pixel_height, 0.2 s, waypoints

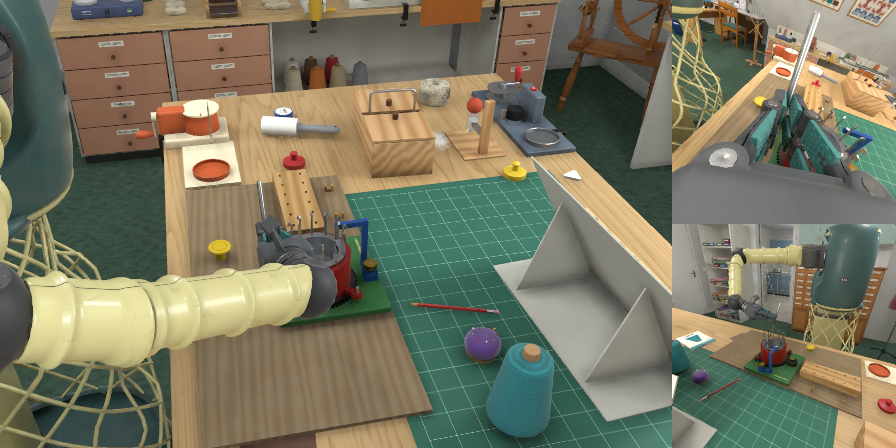R -116 716 954, -34 27 90, 94 0 35, 7. Base. Camera 919, 0 58 81, 100 0 0

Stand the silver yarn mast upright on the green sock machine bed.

R274239205511500504493 B501500500
